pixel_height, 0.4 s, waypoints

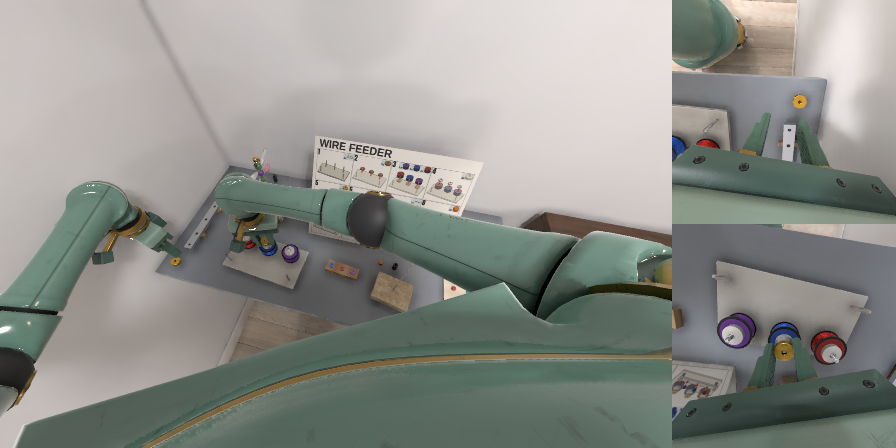R -202 568 298, 0 100 -1, -99 0 -11, 24. L -451 549 262, 0 100 0, -91 0 42, 38. Base. Head -15 58. Camera 641, 0 85 53, 100 0 0

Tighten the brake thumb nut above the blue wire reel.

R264239073501599500515 L168248091500500500500 B500500500 E500500
